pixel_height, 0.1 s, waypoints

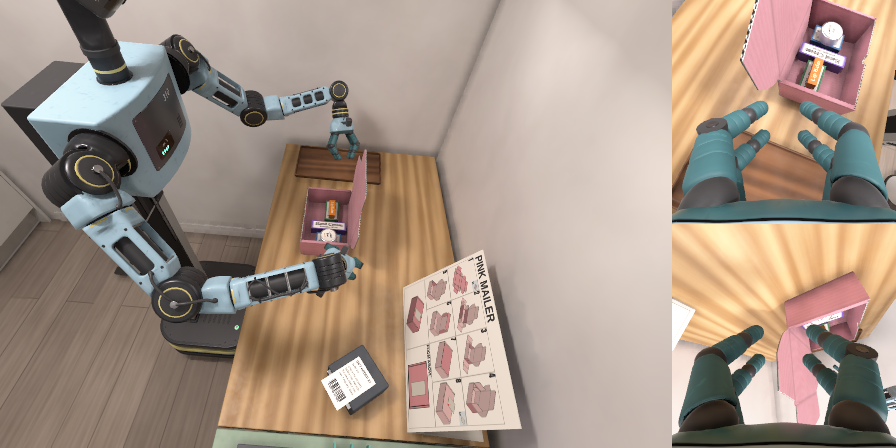R 67 788 479, 19 78 60, -87 -14 46, 43, tips 19 -29 131, 19 31 131, -19 30 131, -19 -30 131. L 79 785 924, 14 77 -62, -95 -6 -29, 32, tips 19 24 131, 19 -24 131, -19 -24 131, -19 24 131. Base. Camera 950, 5 79 61, 100 -6 0

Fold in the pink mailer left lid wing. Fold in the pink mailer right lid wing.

R353256162500491491494t500503500i500495500m500496500r500504500 L356155161496500500499t500499500i500500500m500501500r500500500 B500500501
